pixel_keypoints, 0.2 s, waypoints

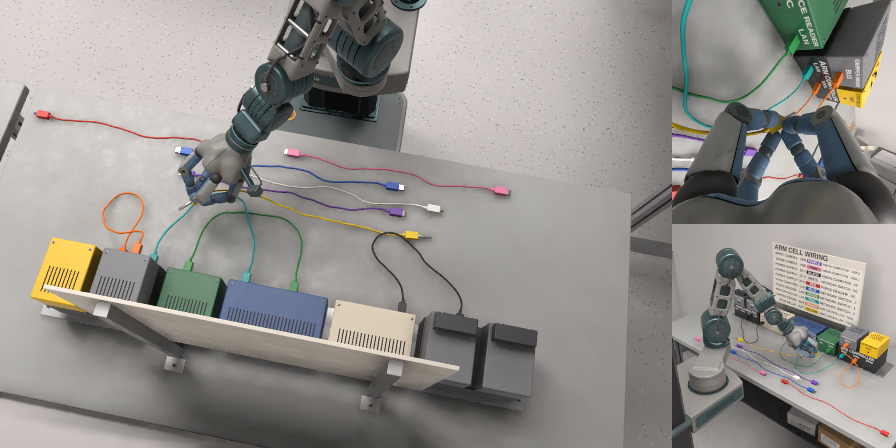R -284 -61 1230, -62 58 53, -78 -50 -37, 8, tips 0 -20 155, 10 0 151, 0 7 151, -19 0 156. Base. Camera 1248, 1 -34 -94

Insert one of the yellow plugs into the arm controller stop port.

R361389502339452500330445502t500523487i477500483m500478483r536500475 B500500500
